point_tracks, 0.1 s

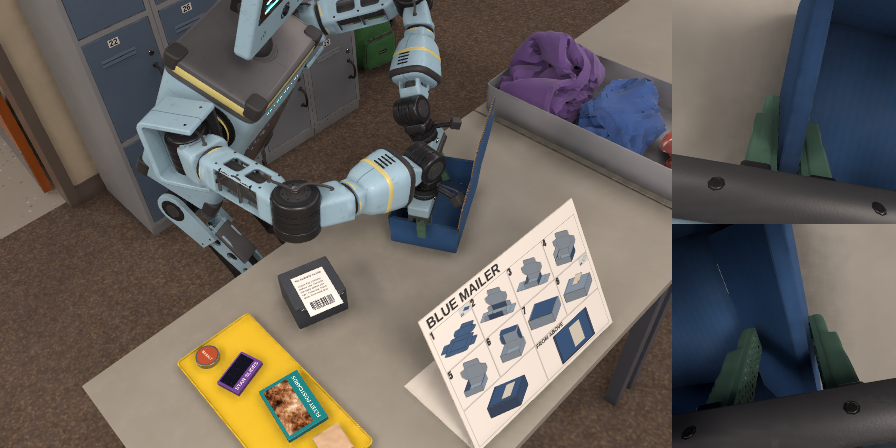R 209 3 1551, 11 64 76, -33 74 -58, 39. L 287 -132 1717, 49 70 52, -34 70 -63, 9. Base. Camera 1188, -9 -69 -72
0: (423.3, 189.7, 1.460)
1: (426.7, 215.3, 1.568)
2: (420.4, 233.8, 1.533)
10: (425.6, 137.4, 1.655)
11: (443.6, 176.3, 1.708)
12: (446.2, 169.0, 1.726)
base: (0.000, 0.000, 0.000)

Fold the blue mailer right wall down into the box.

0: (423.4, 193.4, 1.466)
1: (426.4, 220.0, 1.572)
2: (420.3, 237.6, 1.538)
10: (425.3, 140.3, 1.662)
11: (443.4, 178.7, 1.715)
12: (445.8, 172.0, 1.732)
